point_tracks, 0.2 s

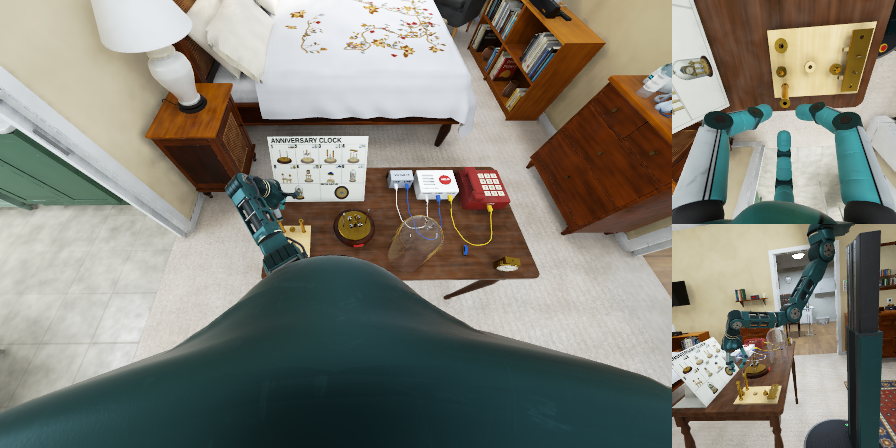R -225 -48 856, 0 45 89, -55 75 -38, 33, tips 0 -25 152, 21 12 152, -21 12 152. Base. Head -3 62. Camera 920, 0 -46 -89
0: (267.8, 192.4, 0.749)
1: (280.6, 205.6, 0.866)
2: (271.7, 215.6, 0.846)
3: (0.000, -0.025, 0.152)
4: (0.021, 0.012, 0.152)
5: (-0.021, 0.012, 0.152)
base: (0.000, 0.000, 0.000)
head: (-0.052, 1.089)

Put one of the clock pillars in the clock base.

0: (265.5, 192.3, 0.749)
1: (278.7, 205.6, 0.866)
2: (269.7, 215.7, 0.845)
